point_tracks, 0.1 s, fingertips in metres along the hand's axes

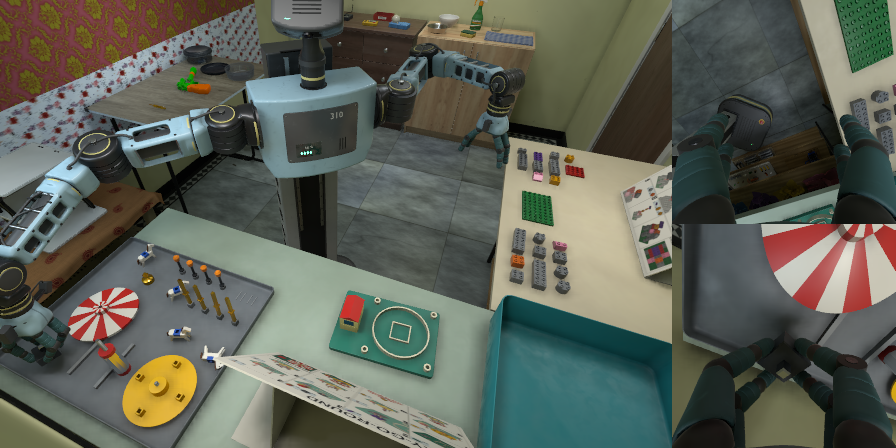R -635 274 768, -7 82 57, 100 2 9, 19, tips 19 -17 130, 19 18 131, -19 16 130, -19 -16 131. L 459 -220 1101, -1 73 68, 68 50 -54, 112, tips 19 66 131, 19 -66 131, -19 -66 131, -19 66 131. Base. Camera 1575, 1 -73 -69
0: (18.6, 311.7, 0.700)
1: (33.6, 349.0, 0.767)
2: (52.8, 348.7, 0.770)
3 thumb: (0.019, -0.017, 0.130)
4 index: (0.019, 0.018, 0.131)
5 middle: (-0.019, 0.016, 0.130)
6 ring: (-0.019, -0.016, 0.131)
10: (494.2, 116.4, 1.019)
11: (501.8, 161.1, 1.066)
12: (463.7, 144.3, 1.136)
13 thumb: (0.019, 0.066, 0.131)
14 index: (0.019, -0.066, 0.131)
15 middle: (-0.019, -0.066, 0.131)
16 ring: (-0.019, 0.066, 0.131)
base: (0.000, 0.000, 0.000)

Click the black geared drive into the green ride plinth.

0: (19.7, 311.4, 0.697)
1: (38.0, 348.7, 0.765)
2: (50.1, 348.6, 0.767)
3 thumb: (0.018, -0.002, 0.124)
4 index: (0.019, -0.007, 0.119)
5 middle: (-0.019, -0.007, 0.119)
6 ring: (-0.019, 0.009, 0.119)
10: (495.8, 117.4, 1.020)
11: (503.1, 162.1, 1.067)
12: (465.1, 145.1, 1.137)
base: (0.027, 0.037, -0.041)
